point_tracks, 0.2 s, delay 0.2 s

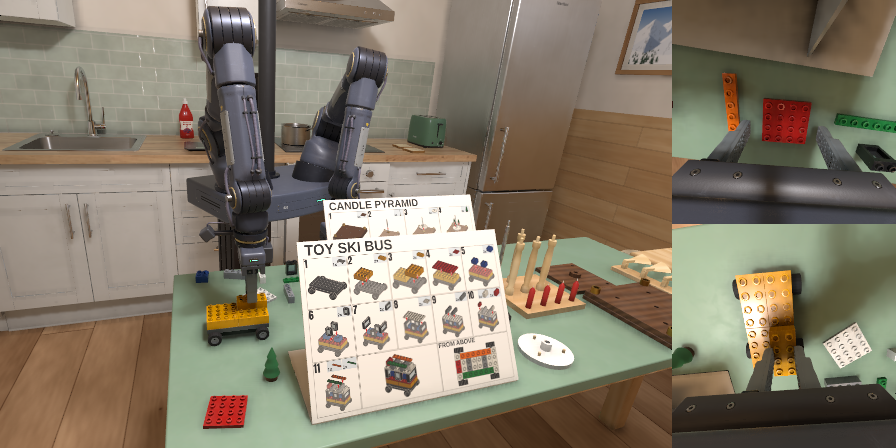R -187 152 879, -6 94 35, -30 -35 89, 25. L 8 110 1162, -7 94 34, -92 8 -39, 81. Base. Camera 1298, 6 -94 -34
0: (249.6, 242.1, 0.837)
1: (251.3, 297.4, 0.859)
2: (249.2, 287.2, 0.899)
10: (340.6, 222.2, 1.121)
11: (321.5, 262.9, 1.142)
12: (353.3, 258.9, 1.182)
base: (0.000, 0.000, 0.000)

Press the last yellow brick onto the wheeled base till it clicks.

0: (248.6, 247.2, 0.840)
1: (249.7, 299.3, 0.872)
2: (248.8, 294.7, 0.890)
